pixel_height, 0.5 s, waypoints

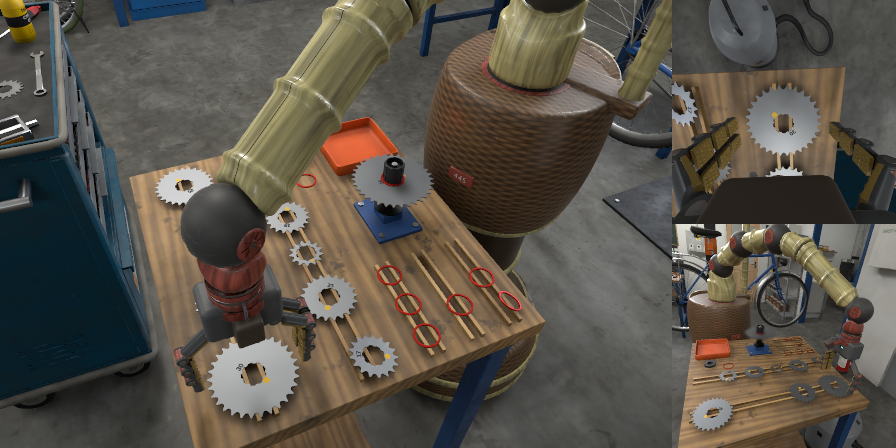R -99 635 350, 0 100 0, -91 1 -40, 132. Base. Camera 668, 2 71 70, 100 -3 0

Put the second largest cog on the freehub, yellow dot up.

R252371015500500500500
